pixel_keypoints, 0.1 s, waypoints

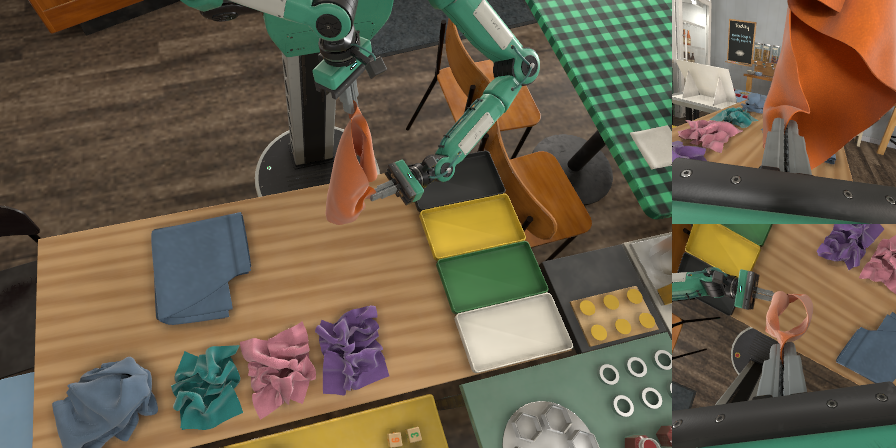R 28 -232 890, 16 50 85, -62 72 -30, 2. L 98 -76 1193, -87 37 -32, -47 -80 36, 2. Base. Camera 1293, 3 -41 -91

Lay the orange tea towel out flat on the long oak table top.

R488277530504328533500346531 L587405455541420489545435485 B500500500
